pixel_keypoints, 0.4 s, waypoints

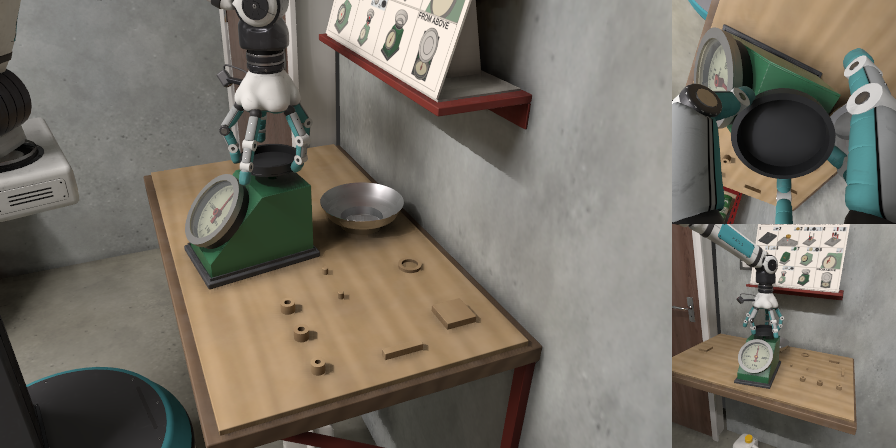R -111 -117 1031, 0 87 49, 100 1 -2, 96, tips 0 -58 147, 91 -30 145, 32 45 147, -32 44 146, -94 -31 143. Base. Camera 604, -1 -87 -50

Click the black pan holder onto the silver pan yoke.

R438292504408392499466397502t500531492i499501500m482477493r517477493l500500500 B500500500
